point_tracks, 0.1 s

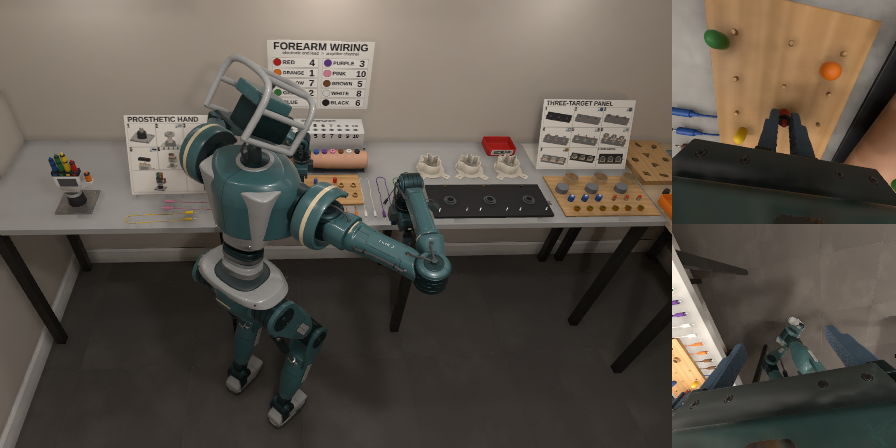R 196 34 1540, -6 71 70, 15 70 -69, 110. L -139 -160 1970, -6 71 71, -4 -71 70, 16. Base. Camera 2120, 6 -71 -71
0: (404.1, 205.9, 1.455)
1: (393.1, 219.4, 1.585)
2: (403.0, 249.4, 1.495)
10: (300.5, 159.0, 1.886)
11: (300.2, 180.0, 1.983)
12: (300.1, 185.8, 1.958)
base: (0.000, 0.000, 0.000)

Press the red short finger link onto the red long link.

0: (404.1, 205.8, 1.455)
1: (393.1, 219.4, 1.585)
2: (403.0, 249.4, 1.495)
10: (300.7, 158.0, 1.882)
11: (300.4, 180.5, 1.973)
12: (300.3, 183.7, 1.959)
